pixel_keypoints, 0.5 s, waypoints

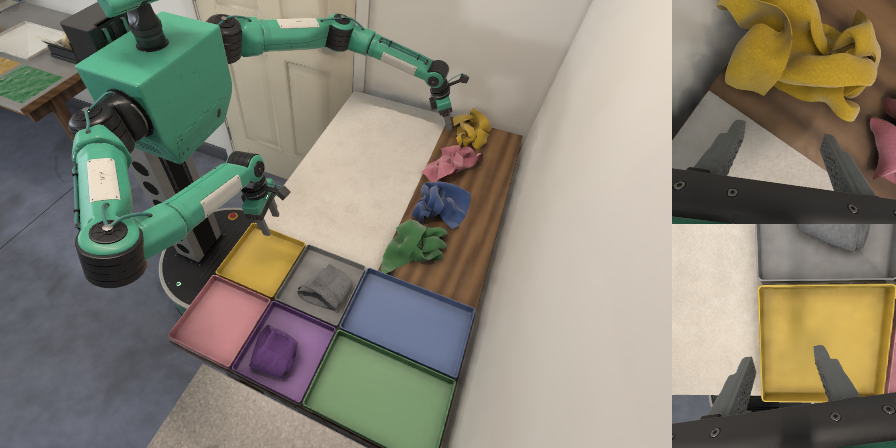R -185 -5 1119, 17 64 75, -26 76 -59, 60. L 428 -402 1529, 37 57 73, 1 78 -62, 77. Base. Camera 1013, 0 -61 -79

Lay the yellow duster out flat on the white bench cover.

R421451500 L602305531614349527614333513 B500500500
